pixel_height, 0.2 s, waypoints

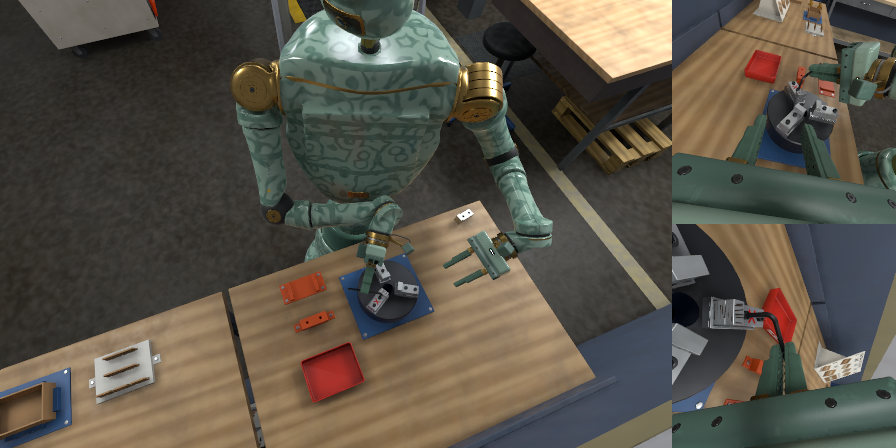R 70 886 252, -25 46 -85, -5 -89 -46, 4. L 293 833 274, -80 49 -33, -38 1 93, 42. Base. Camera 1029, -1 89 45, 100 1 0

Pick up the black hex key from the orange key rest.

R364288143500501500496 L452273196500500500499 B500500500
